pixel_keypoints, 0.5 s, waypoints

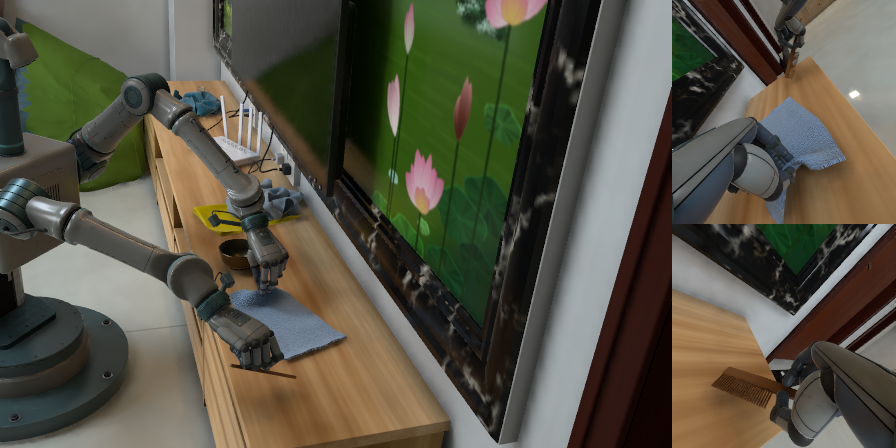R -133 269 1274, 18 94 27, 85 -1 -53, 0, tips 18 36 105, 19 58 104, 7 32 70, -8 29 64, -17 30 57. L -167 147 1614, -5 92 39, -59 -34 74, 1, tips 16 -42 121, 23 -59 122, 7 -56 122, -8 -28 66, -16 -30 57. Camera 1256, 8 -90 -44

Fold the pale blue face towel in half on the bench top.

R412630500t500505496i502493496m500500500r500500499l501500501 L428517494426586492430590495t501484493i499506498m499510496r500499497l500500500
